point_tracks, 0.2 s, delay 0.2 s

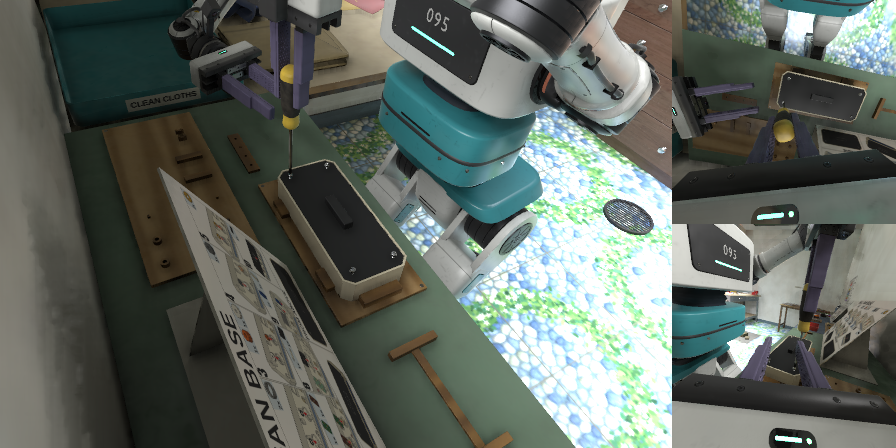R -98 -208 768, 73 59 -35, -67 51 -54, 44. L -67 -196 665, -9 67 74, 75 54 -40, 29. Base. Camera 583, 9 -67 -74
0: (233.7, 71.3, 0.810)
1: (292.0, 97.0, 0.785)
2: (264.8, 110.6, 0.751)
10: (291.6, 10.9, 0.576)
11: (302.1, 99.3, 0.655)
12: (279.2, 85.8, 0.674)
base: (0.000, 0.000, 0.000)

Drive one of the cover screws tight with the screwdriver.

0: (233.7, 71.3, 0.810)
1: (291.9, 97.1, 0.785)
2: (264.9, 110.5, 0.751)
10: (291.8, 14.2, 0.579)
11: (295.4, 97.7, 0.664)
12: (285.9, 92.1, 0.672)
